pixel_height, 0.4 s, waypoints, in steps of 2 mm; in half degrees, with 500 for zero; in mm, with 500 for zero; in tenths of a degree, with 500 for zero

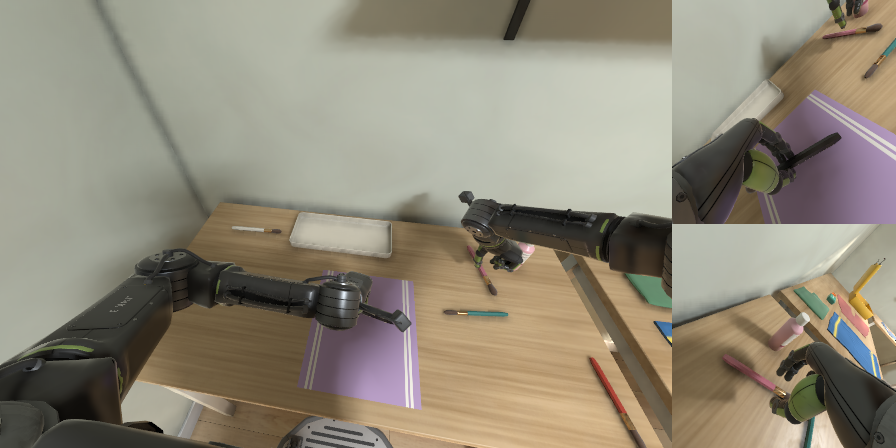R 411 570 398, 0 100 0, 100 0 7, 31, tips 15 24 124, 24 69 125, 6 70 125, -10 40 66, -21 40 60. L 53 573 276, 1 100 -2, -33 -1 -94, 10, tips 15 -31 125, 23 -56 126, 6 -57 125, -10 -42 56, -22 -42 51. Base. Camera 1431, 0 72 69, 100 0 0

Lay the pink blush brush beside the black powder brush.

R486263430501500499500t500500500i500501500m500499500r500499502l500500501 L366310428500478501490t501486496i499508497m499505498r500500500l500500500 B500499500
